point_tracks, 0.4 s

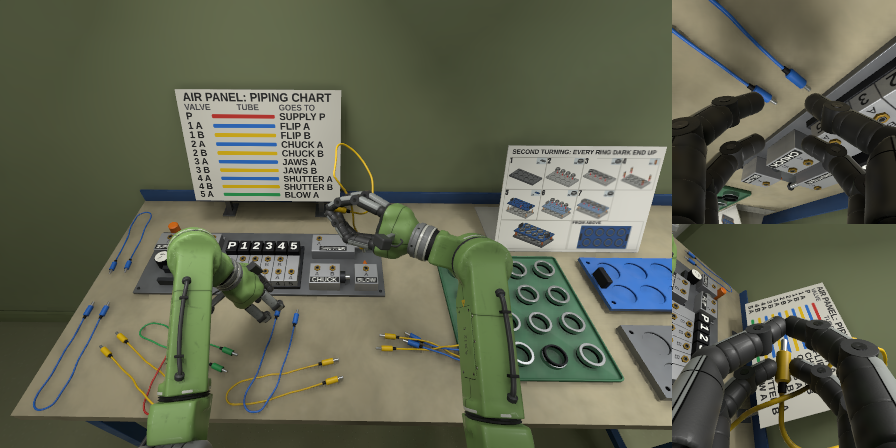R 4 -24 606, -84 -33 42, 21 -93 -30, 0, tips 19 -4 147, 18 7 148, -18 11 147, -18 -13 147. L -155 173 739, 30 49 81, -58 -59 57, 29, tips 18 23 147, 18 -23 147, -18 -23 147, -18 23 146. Base. Head 0 46. Camera 747, 0 -70 -72
0: (397.1, 231.9, 0.555)
1: (335.9, 215.1, 0.609)
2: (338.2, 204.9, 0.603)
3: (0.019, -0.004, 0.147)
4: (0.018, 0.007, 0.148)
5: (-0.018, 0.011, 0.147)
6: (-0.018, -0.013, 0.147)
10: (237.3, 281.1, 0.641)
11: (261.5, 292.0, 0.753)
12: (271.4, 307.7, 0.725)
13: (0.018, 0.023, 0.147)
14: (0.018, -0.023, 0.147)
15: (-0.018, -0.023, 0.147)
16: (-0.018, 0.023, 0.146)
base: (0.000, 0.000, 0.000)
head: (0.000, 0.798)

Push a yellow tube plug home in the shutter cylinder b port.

0: (376.0, 225.3, 0.537)
1: (315.3, 209.0, 0.592)
2: (316.5, 198.6, 0.584)
3: (0.019, 0.005, 0.143)
4: (0.018, -0.006, 0.142)
5: (-0.018, 0.000, 0.142)
6: (-0.018, -0.002, 0.143)
10: (237.3, 281.2, 0.641)
11: (261.5, 292.1, 0.753)
12: (271.4, 307.7, 0.725)
15: (-0.018, -0.023, 0.146)
